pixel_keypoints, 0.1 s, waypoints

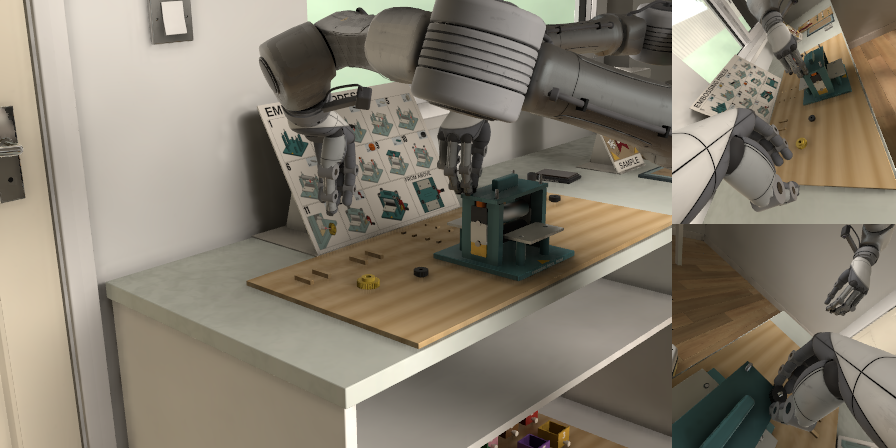R 223 -68 1475, 4 96 29, -57 26 -78, 20, tips 15 32 135, 25 69 135, 7 68 136, -11 43 71. L 1 -33 1229, 3 96 29, -27 29 -92, 29, tips 15 -28 134, 25 -74 135, 7 -74 135, -12 -74 131. Base. Camera 1281, -3 -96 -29

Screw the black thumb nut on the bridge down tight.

R631333500635436498626443501t500500499i500496500m500496500r500500500 L497337500495470500505456499t500499500i500499500m500499500r500500500 B500500500
